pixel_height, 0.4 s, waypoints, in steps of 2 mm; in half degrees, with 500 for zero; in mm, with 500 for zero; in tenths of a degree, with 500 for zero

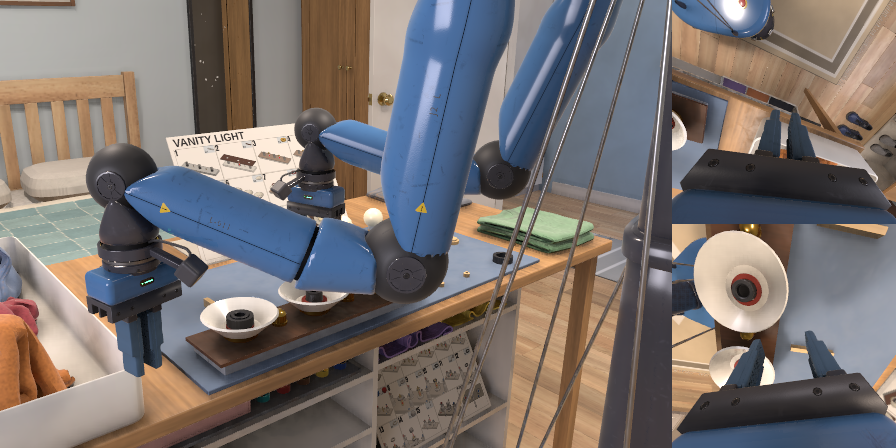R -36 405 1099, -1 100 -1, -86 0 50, 58. L -230 388 674, 0 100 0, -62 1 -79, 14. Base. Camera 1319, 0 31 95, 100 0 0

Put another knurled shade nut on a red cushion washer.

R355237448501458499500 L142359466500500500500 B500500500
